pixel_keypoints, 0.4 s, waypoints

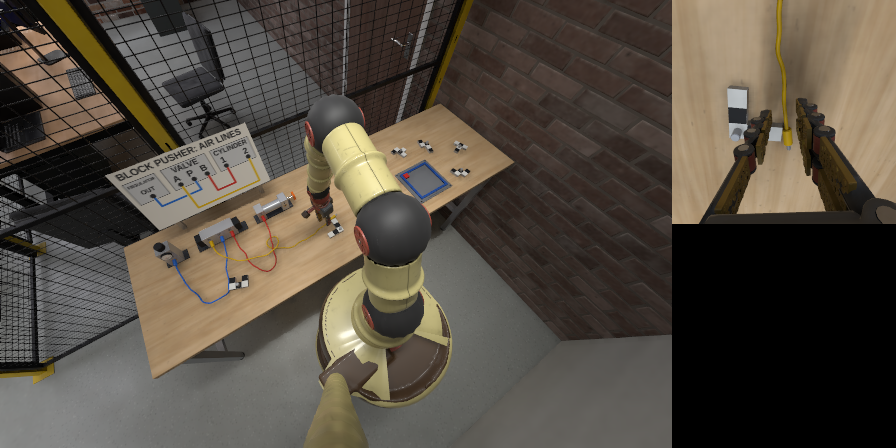R -50 -20 1123, 5 39 92, -66 -68 32, 30. Base. Camera 1035, 0 -47 -88

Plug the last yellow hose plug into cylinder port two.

R485479532489499531486495523 B500500500
